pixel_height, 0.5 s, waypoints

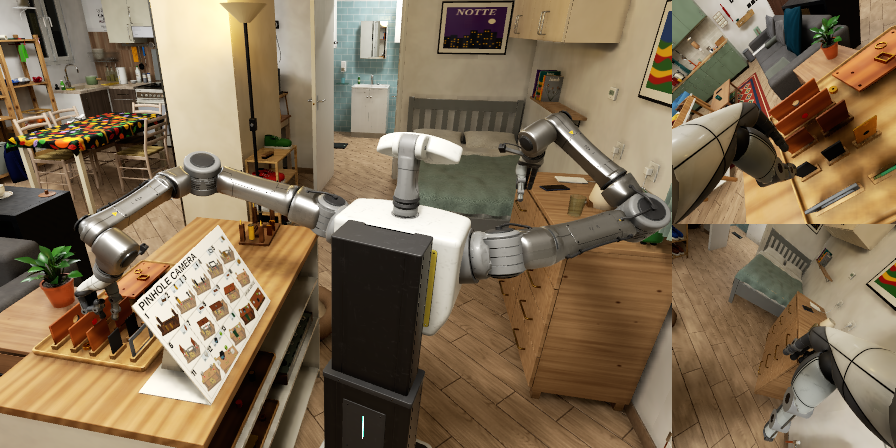R 605 481 1287, 0 100 0, 44 0 90, 104, tips 9 -10 133, 25 112 135, 7 113 135, -11 113 131. L -593 677 887, 7 100 -1, 98 -7 -20, 11, tips 15 -31 135, 17 -70 136, 6 -47 81, -11 -43 72. Base. Camera 808, 0 42 91, 100 0 0

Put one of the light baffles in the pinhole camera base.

R519190327500500500500 L112330076499499500500t500500500i500500500m500500500r500500500 B500500500
